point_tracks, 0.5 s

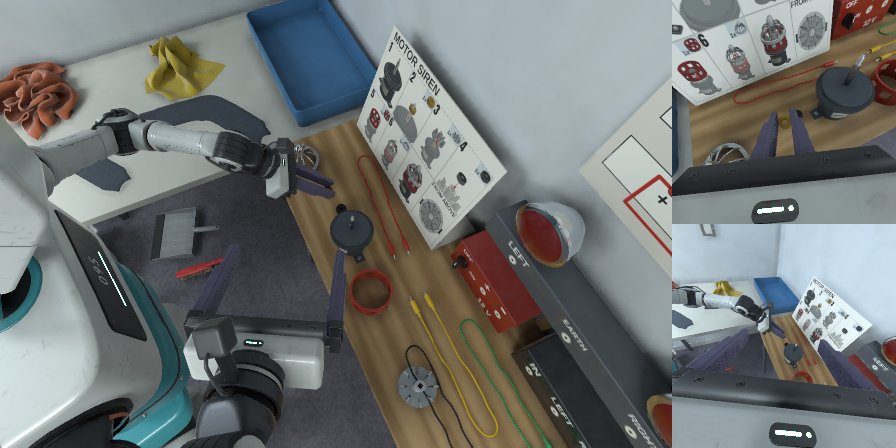R -65 47 496, 8 -56 82, 100 6 -6, 128. L -19 -85 917, 71 24 66, 10 90 -43, 21. Camera 865, -2 -43 -90
0: (263.0, 332.4, 0.397)
1: (229.3, 255.3, 0.501)
2: (341.8, 262.4, 0.491)
10: (287.4, 171.2, 0.838)
11: (327.8, 194.9, 0.908)
12: (326.3, 180.1, 0.926)

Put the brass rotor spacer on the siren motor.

0: (263.3, 332.7, 0.397)
1: (229.5, 255.5, 0.501)
2: (342.0, 262.6, 0.491)
10: (295.2, 169.4, 0.721)
11: (340.3, 192.3, 0.796)
12: (339.4, 184.1, 0.804)
